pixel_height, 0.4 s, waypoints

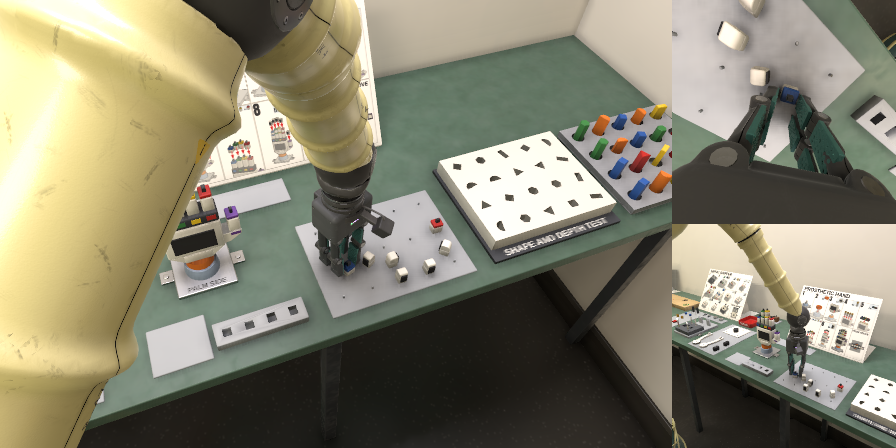R 22 725 508, 0 100 0, -74 0 -67, 26. Base. Camera 751, 2 78 62, 100 -2 0

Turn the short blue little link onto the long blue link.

R339254025500501500484 B500500500
